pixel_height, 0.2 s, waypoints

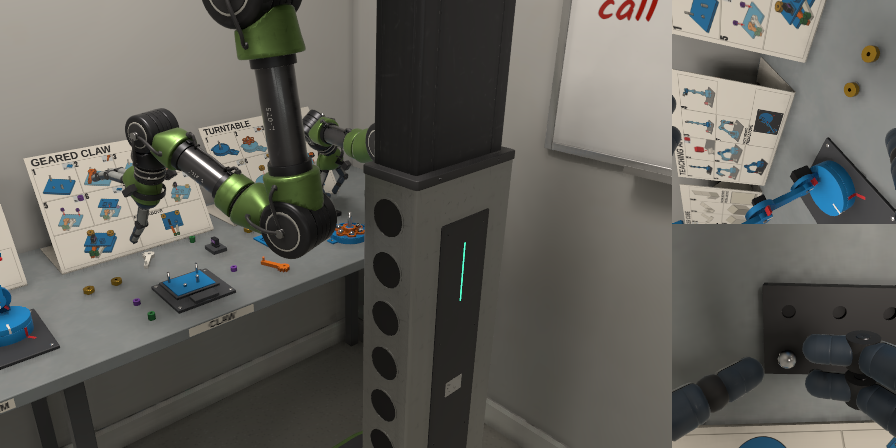R -24 632 1695, -2 100 1, -69 0 -72, 22, tips 0 -20 129, 12 19 131, -12 19 131. L -464 460 1177, -68 56 47, 46 83 -32, 126, tips 0 75 145, 12 -74 147, -12 -74 147. Base. Camera 692, 0 39 92, 100 1 0

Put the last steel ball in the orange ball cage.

R325194055499515498499t500501500i500500499m500499500 L117206232 B500500500
